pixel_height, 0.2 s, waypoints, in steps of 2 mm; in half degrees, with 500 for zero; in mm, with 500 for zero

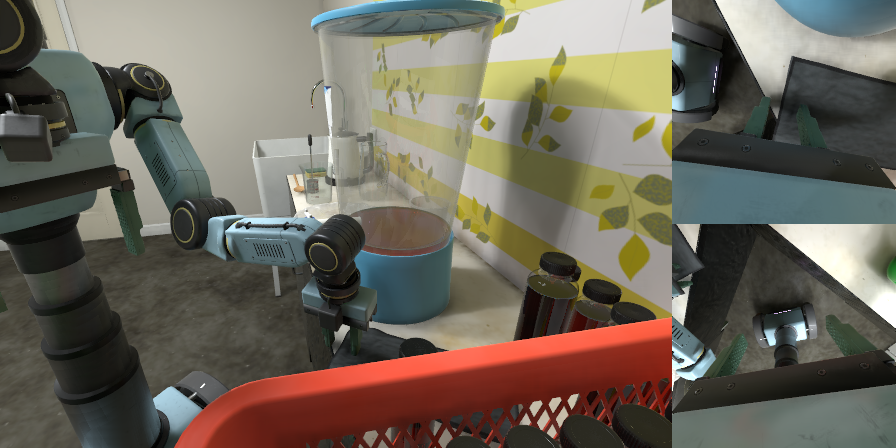R -264 163 291, 0 100 0, -55 0 -83, 110. L -1 428 467, 3 99 13, 90 3 -43, 38. Camera 1224, -1 40 92, 100 3 0

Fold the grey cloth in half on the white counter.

R072266530 L341342397500500500462
